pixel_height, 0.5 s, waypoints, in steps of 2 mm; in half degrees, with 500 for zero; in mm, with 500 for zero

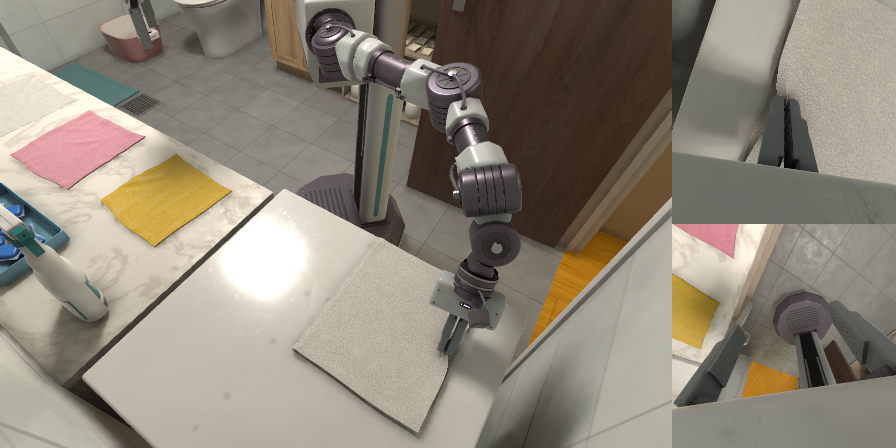R -465 463 1001, 0 100 0, -18 0 98, 104. L 192 680 268, -24 85 -47, -89 0 46, 4. Camera 1540, 0 77 64, 100 0 0

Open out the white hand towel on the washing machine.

R149031539500500500500 L441352429499501500501
